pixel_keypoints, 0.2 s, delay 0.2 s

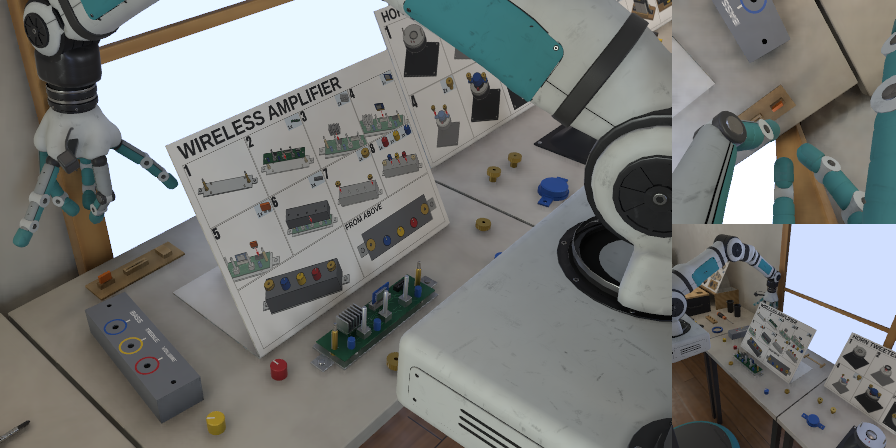R -339 -23 992, -6 85 52, -73 -39 56, 24, tips 0 -20 147, 110 -35 132, 12 16 147, -12 16 146, -113 -36 129. Base. Camera 1505, 0 -81 -58

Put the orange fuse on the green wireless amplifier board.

R253427549270548547253529546t500500500i503499497m500500500r500500500l500500500 B500500500
